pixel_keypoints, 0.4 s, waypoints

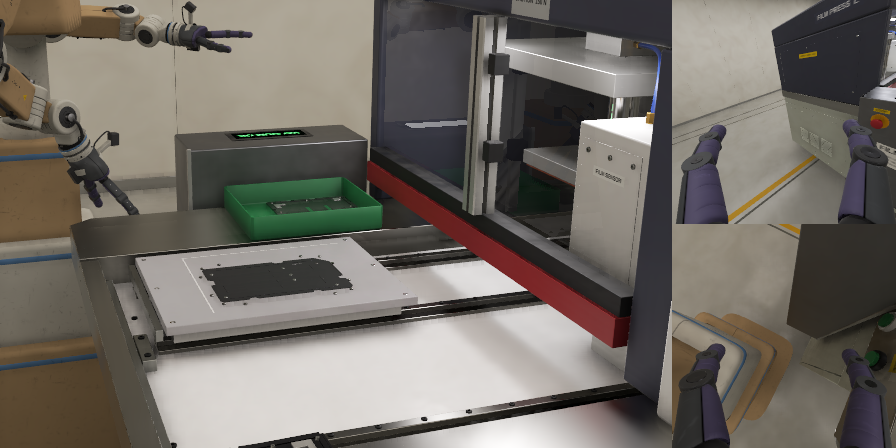R -440 -29 1916, 34 72 60, 70 23 -68, 126, tips 0 -74 146, 0 74 146. L -250 -459 2397, 96 16 -22, -27 41 -87, 126, tips 0 75 146, 0 -74 147. Camera 1340, 1 -95 -30

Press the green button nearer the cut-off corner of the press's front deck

R234387501247444501285467501t500500501i500500500 L357219500390238500411217500
